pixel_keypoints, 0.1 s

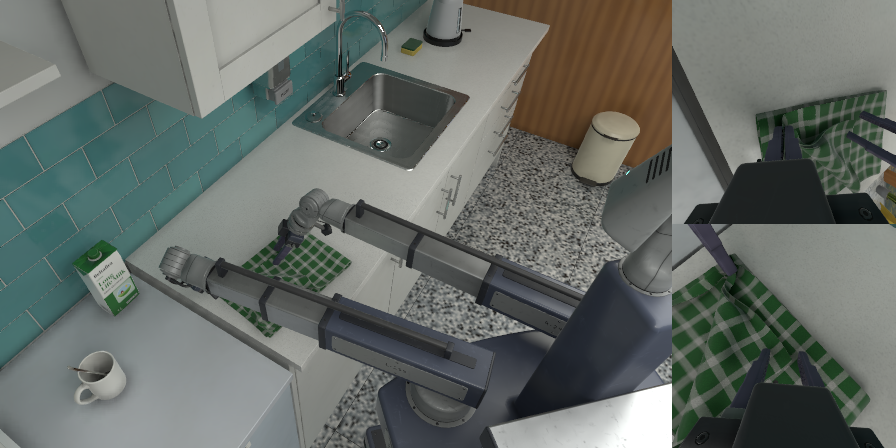R -167 86 1405, -47 58 66, -3 -76 65, 39. L -298 164 1336, 27 32 91, 59 -80 11, 3. Camera 1123, 0 -67 -74

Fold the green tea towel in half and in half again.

R454509502439558505440533504 L367574500391586500388592500
